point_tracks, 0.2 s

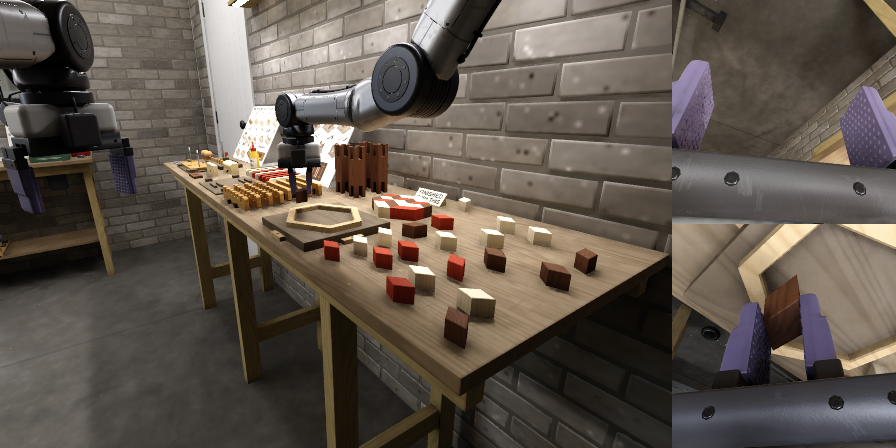R -81 -85 865, 3 95 31, 100 -4 3, 25. L -315 -40 459, 3 95 31, 57 -27 78, 94. Base. Camera 274, -3 -95 -31
0: (297.3, 134.0, 0.828)
1: (290.9, 187.0, 0.865)
2: (310.0, 186.2, 0.866)
10: (55.6, 88.3, 0.422)
11: (127.5, 182.4, 0.504)
12: (25.5, 201.6, 0.415)
base: (0.000, 0.000, 0.000)

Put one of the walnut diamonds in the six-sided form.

0: (297.1, 136.7, 0.830)
1: (296.0, 189.3, 0.867)
2: (304.6, 188.9, 0.868)
